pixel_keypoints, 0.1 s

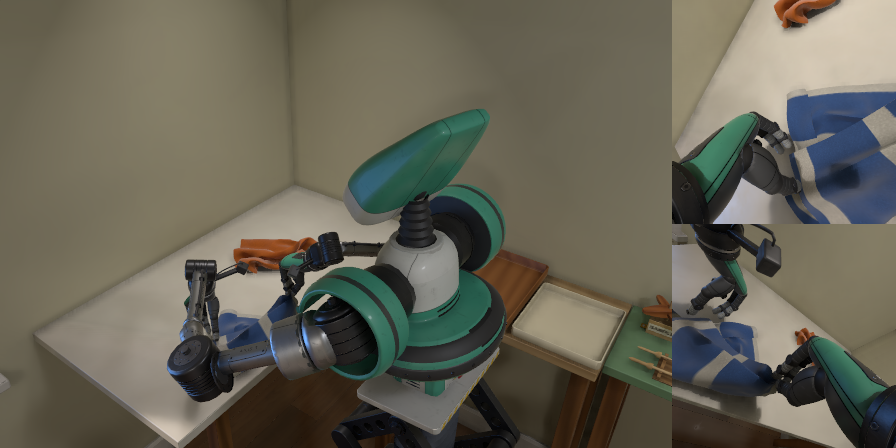R -117 172 1541, -9 80 59, -73 -46 51, 0, tips 13 39 123, 24 49 125, 6 43 123, -10 43 56, -22 42 51. L -316 272 1529, 14 96 25, 40 18 -90, 45, tips 11 -3 125, 22 -64 126, 4 -62 126, -10 -40 66, -21 -39 60. Base. Camera 1072, 0 -86 -51

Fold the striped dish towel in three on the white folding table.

Rt504513495i497490496m500497498r500500500l500500500 L369591500380662498375648502t499509499i500503500m500504498r500500500l500501500 B500500500
